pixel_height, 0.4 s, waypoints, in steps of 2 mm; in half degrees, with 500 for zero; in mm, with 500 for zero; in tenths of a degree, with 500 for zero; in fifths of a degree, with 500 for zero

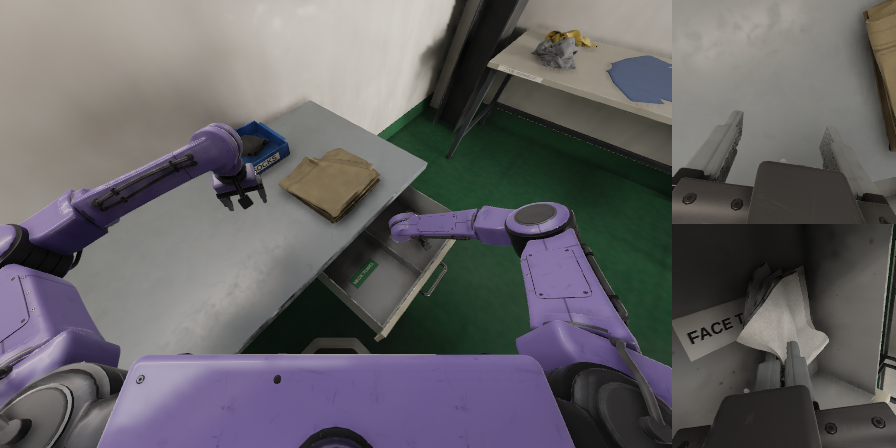R 304 750 472, 45 74 50, 50 -67 55, 8. L -247 491 391, -9 98 15, 94 3 34, 80. Base. Head 0 57. Camera 1454, 0 84 54, 100 0 0

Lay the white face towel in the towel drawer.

R409228348494500505496 L246200482 B500500500
